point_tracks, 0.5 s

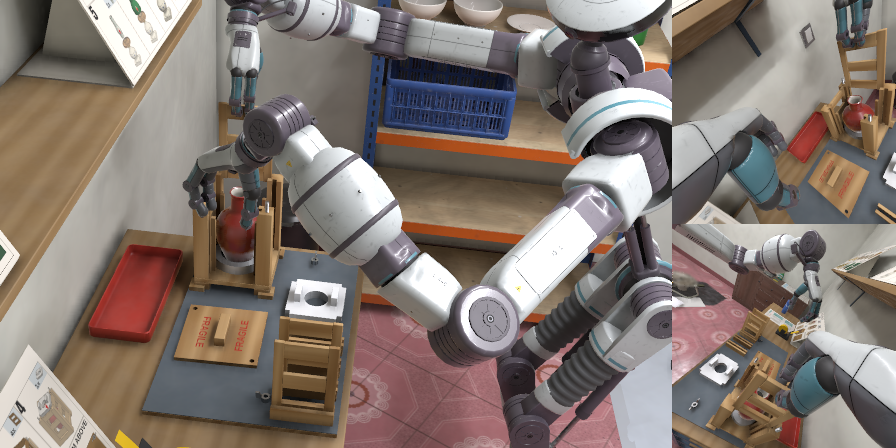R -190 -248 1882, -6 85 53, -8 53 -85, 3, tips 21 45 153, 29 68 154, 6 69 154. L -195 -23 1583, -7 82 56, 85 35 -40, 63, tips 22 -16 153, 30 -99 154, 6 -100 155. Base. Camera 1259, 7 -83 -56
0: (246.0, 52.6, 1.818)
1: (246.7, 103.9, 1.891)
2: (244.9, 108.4, 1.872)
3: (0.021, 0.045, 0.153)
4: (0.029, 0.068, 0.154)
5: (0.006, 0.069, 0.154)
10: (225.7, 151.9, 1.515)
11: (244.4, 218.3, 1.566)
12: (207.5, 202.5, 1.599)
13: (0.022, -0.016, 0.153)
14: (0.030, -0.099, 0.154)
15: (0.006, -0.100, 0.155)
base: (0.000, 0.000, 0.000)

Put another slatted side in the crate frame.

0: (245.9, 91.2, 1.864)
1: (246.6, 140.1, 1.936)
2: (245.1, 144.2, 1.919)
3: (0.022, 0.058, 0.149)
4: (0.029, 0.059, 0.150)
5: (0.007, 0.065, 0.152)
10: (225.7, 151.9, 1.516)
11: (244.3, 218.3, 1.566)
12: (207.5, 202.6, 1.600)
